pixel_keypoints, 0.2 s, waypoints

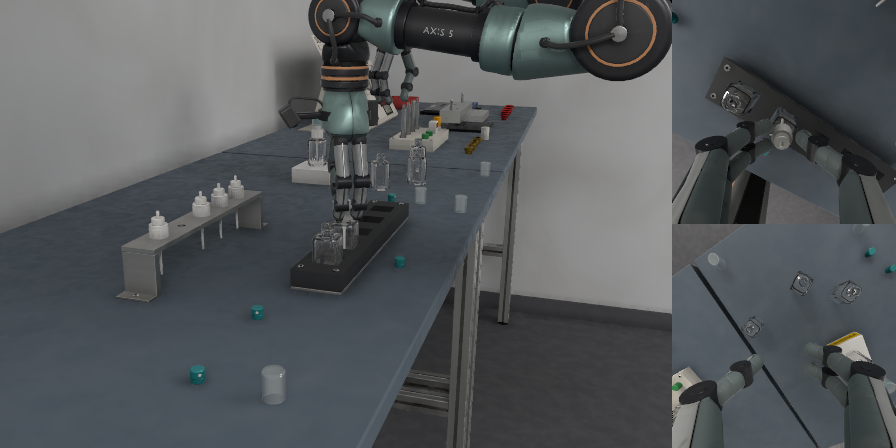R 118 -260 1431, 0 96 28, -70 20 -69, 45, tips 0 -32 145, 12 30 146, -12 30 147. L 10 -27 920, 0 96 28, -22 -27 94, 25, tips 0 21 145, 12 -20 147, -12 -20 147. Base. Camera 1164, 0 -96 -28

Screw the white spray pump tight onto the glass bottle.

R559215500568305501546309498t500500500i500499500m500500500 L507333501504466496510476505t500495500i500505500m500505500 B500500500
